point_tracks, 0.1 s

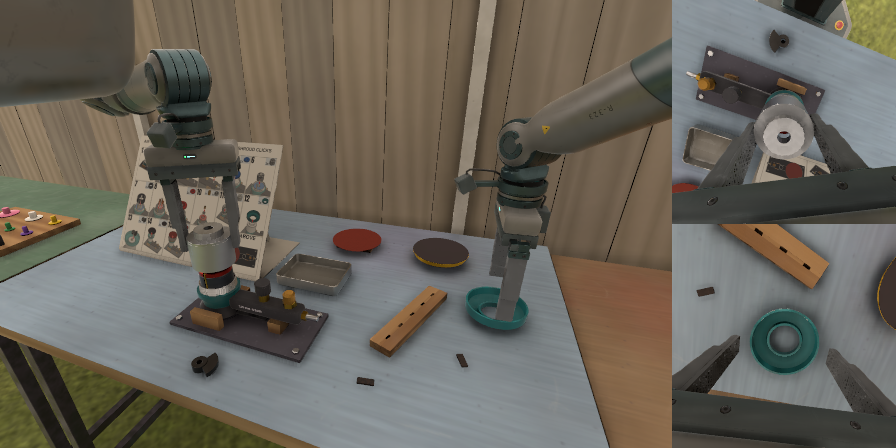R 290 115 624, 3 91 42, 30 -41 86, 121. L -214 29 605, 2 91 42, -99 7 -11, 72. Base. Camera 431, -2 -91 -42
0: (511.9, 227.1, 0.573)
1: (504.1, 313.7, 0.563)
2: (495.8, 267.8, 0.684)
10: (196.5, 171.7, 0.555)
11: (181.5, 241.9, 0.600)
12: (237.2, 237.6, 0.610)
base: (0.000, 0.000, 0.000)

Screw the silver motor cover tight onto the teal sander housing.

10: (196.5, 173.0, 0.556)
11: (184.0, 242.8, 0.602)
12: (234.9, 238.9, 0.611)
